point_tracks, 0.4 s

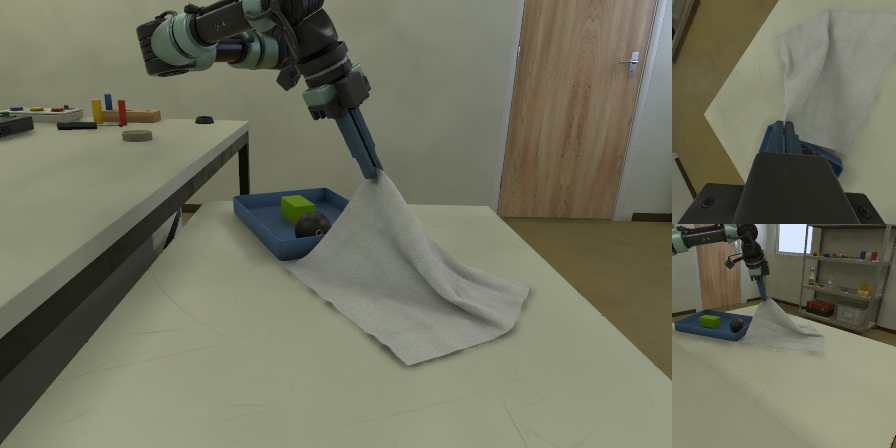R 50 -79 718, 42 81 42, -67 59 -46, 2. Camera 1019, 2 -95 -32
0: (335.1, 88.8, 0.667)
1: (375.5, 162.5, 0.723)
2: (365.4, 171.0, 0.713)

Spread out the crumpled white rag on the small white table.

0: (332.0, 90.7, 0.664)
1: (374.0, 162.8, 0.722)
2: (365.1, 171.0, 0.713)
